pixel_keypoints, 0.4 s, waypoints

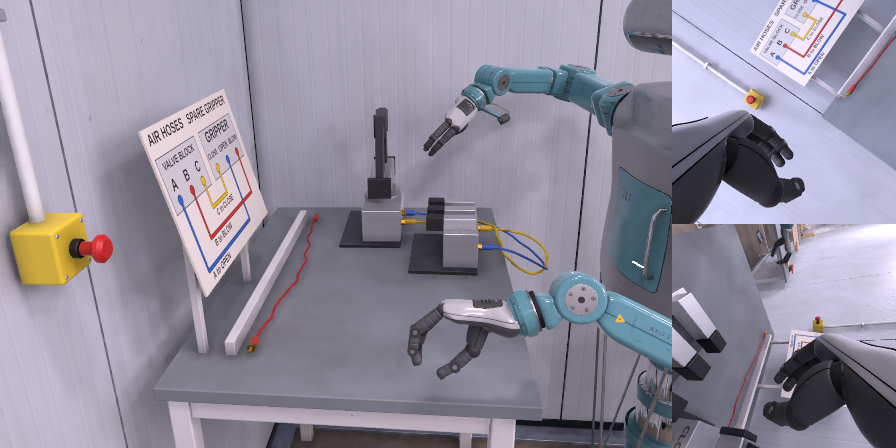R 235 -182 1477, -58 69 43, -40 22 -89, 26, tips 15 26 124, 21 68 126, 4 67 125. L 139 201 892, -52 83 22, 84 54 -4, 26, tips 15 -26 124, 21 -68 125, 4 -68 125. Base. Camera 1520, -5 -93 -36

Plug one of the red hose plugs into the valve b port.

R630329500599385500594388500t500500500i500500500m500500500 L622672458594784470566773443t500500500i500500500m500500500 B500500500
